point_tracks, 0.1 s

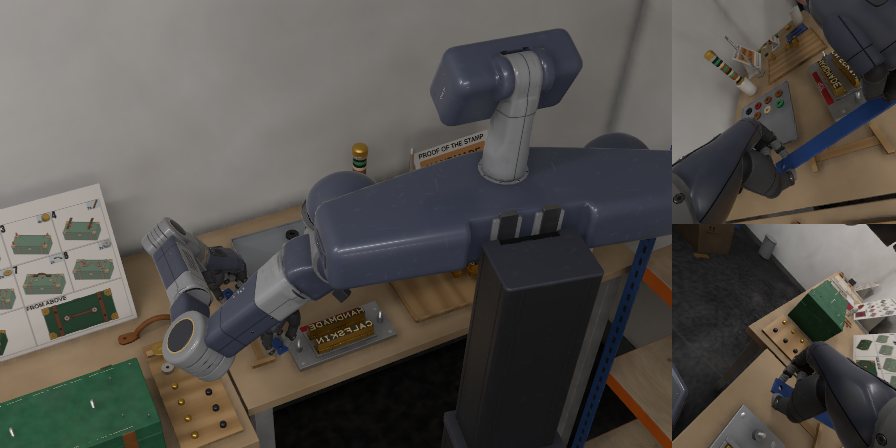R -110 241 1643, -1 75 67, -79 41 -46, 7, tips 15 30 124, 15 62 125, 7 44 64, -10 41 57, -22 41 51. L -221 147 1749, 0 75 66, -79 41 -46, 7, tips 15 -30 124, 15 -62 125, 6 -44 64, -10 -41 57, -22 -41 51. Base. Camera 2147, 0 -75 -66
0: (276.6, 303.8, 1.564)
1: (284.8, 342.1, 1.650)
2: (273.3, 348.8, 1.637)
3: (0.015, 0.030, 0.124)
4: (0.015, 0.062, 0.125)
5: (0.007, 0.044, 0.064)
6: (-0.010, 0.041, 0.057)
7: (-0.022, 0.041, 0.051)
10: (224.2, 251.6, 1.669)
11: (223.5, 296.2, 1.742)
12: (234.6, 290.3, 1.755)
13: (0.015, -0.030, 0.124)
14: (0.015, -0.062, 0.125)
15: (0.006, -0.044, 0.064)
16: (-0.010, -0.041, 0.057)
17: (-0.022, -0.041, 0.051)
base: (0.000, 0.000, 0.000)

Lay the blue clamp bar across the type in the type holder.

0: (285.0, 292.8, 1.557)
1: (290.9, 332.7, 1.641)
2: (283.7, 338.5, 1.630)
3: (0.016, 0.045, 0.119)
4: (0.017, 0.047, 0.120)
5: (0.007, 0.044, 0.063)
6: (-0.010, 0.041, 0.056)
7: (-0.021, 0.041, 0.051)
10: (219.8, 248.5, 1.647)
11: (221.5, 293.8, 1.720)
12: (228.7, 288.6, 1.731)
13: (0.016, -0.046, 0.119)
14: (0.017, -0.048, 0.120)
15: (0.006, -0.044, 0.063)
16: (-0.010, -0.042, 0.056)
17: (-0.021, -0.041, 0.051)
